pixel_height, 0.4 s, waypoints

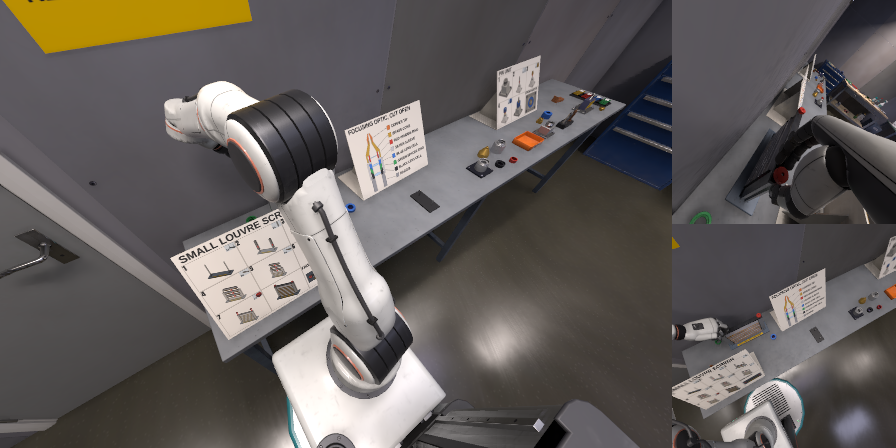R -234 547 613, 0 100 0, 83 0 56, 34, tips 21 40 176, 34 95 178, 9 95 178, -14 59 84, -31 57 76. Base. Head -34 52. Camera 778, 0 79 62, 100 0 0

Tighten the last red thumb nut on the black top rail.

R264179232500493500499t500500500i500500500m500499500r500499508l501499506
